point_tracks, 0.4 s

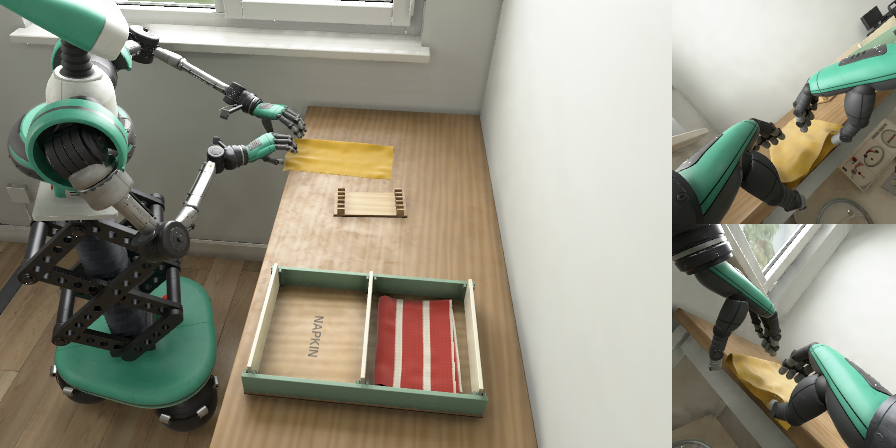R -152 -212 1681, 68 29 68, 60 -75 -28, 40, tips 15 19 125, 21 74 126, 4 75 125, -12 75 121, -28 77 109. L -150 -267 1737, 52 78 34, -73 20 65, 86, tips 15 4 124, 21 -98 125, 4 -97 125, -13 -98 121, -27 -96 106. Base. Camera 975, 0 -75 -66
0: (254.2, 137.5, 1.600)
1: (279.1, 160.8, 1.690)
2: (290.5, 145.2, 1.673)
3: (0.015, 0.019, 0.125)
4: (0.021, 0.074, 0.126)
5: (0.004, 0.075, 0.125)
6: (-0.012, 0.075, 0.121)
7: (-0.028, 0.077, 0.109)
10: (265.8, 105.0, 1.696)
11: (276.1, 142.8, 1.772)
12: (298.9, 132.7, 1.703)
13: (0.015, 0.004, 0.124)
14: (0.021, -0.098, 0.125)
15: (0.004, -0.097, 0.125)
16: (-0.013, -0.098, 0.121)
17: (-0.027, -0.096, 0.106)
base: (0.000, 0.000, 0.000)

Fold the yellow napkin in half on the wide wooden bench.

0: (259.8, 137.0, 1.593)
1: (284.5, 160.4, 1.683)
2: (296.1, 144.7, 1.666)
3: (0.015, 0.019, 0.124)
7: (-0.028, 0.078, 0.109)
10: (265.9, 105.0, 1.696)
11: (276.1, 142.8, 1.772)
12: (298.9, 132.7, 1.703)
13: (0.015, 0.004, 0.125)
14: (0.021, -0.097, 0.125)
16: (-0.013, -0.097, 0.121)
17: (-0.028, -0.098, 0.106)
